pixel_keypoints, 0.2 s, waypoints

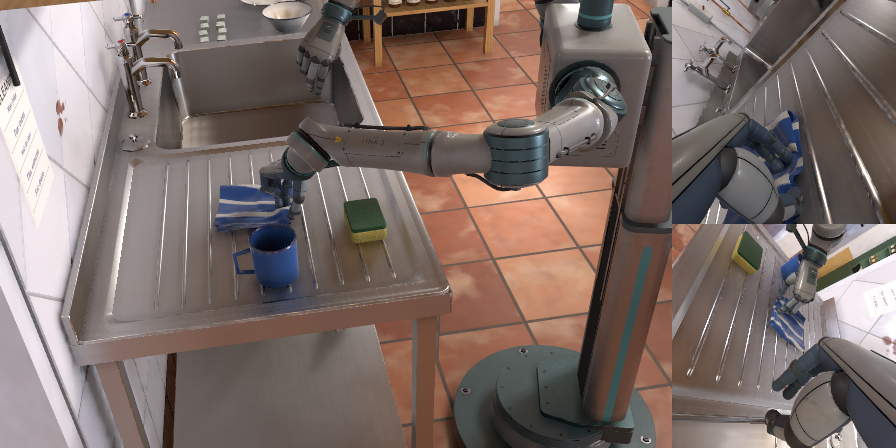R -38 -302 1599, -23 67 70, -35 62 -70, 20, tips 15 30 122, 24 65 123, 6 65 123, -9 31 78, -18 32 70. L -93 -31 1428, -12 83 54, 43 54 -73, 28, tips 15 -28 121, 23 -73 123, 6 -69 122, -8 -29 72, -17 -30 64. Camera 1720, -5 -81 -59

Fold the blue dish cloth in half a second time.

R494219500t500500500i500500500r500500500l501500500 L456392499455482500446465497t500500501i501502499m500500500r500500498l500499500
